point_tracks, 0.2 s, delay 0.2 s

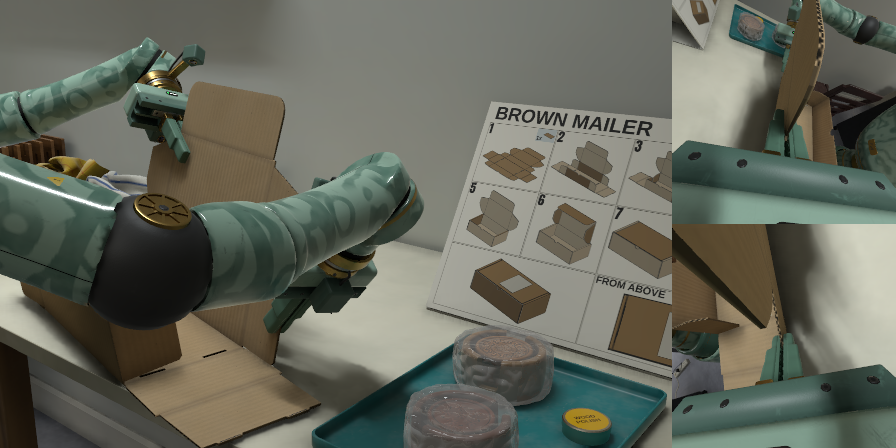R -65 108 899, -50 64 58, 78 5 62, 2. L -206 -98 1104, 41 68 -61, -77 -10 -63, 3. Base. Camera 1196, 0 -96 -28
0: (330.7, 253.4, 0.829)
1: (269.1, 319.4, 0.892)
2: (285.4, 319.0, 0.906)
10: (161.9, 100.9, 1.177)
11: (178.5, 150.8, 1.097)
12: (193.1, 153.4, 1.111)
base: (0.000, 0.000, 0.000)

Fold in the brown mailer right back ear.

0: (324.6, 253.0, 0.825)
1: (267.0, 319.4, 0.892)
2: (282.3, 319.2, 0.903)
10: (161.7, 100.9, 1.177)
11: (179.3, 150.8, 1.098)
12: (192.2, 153.1, 1.111)
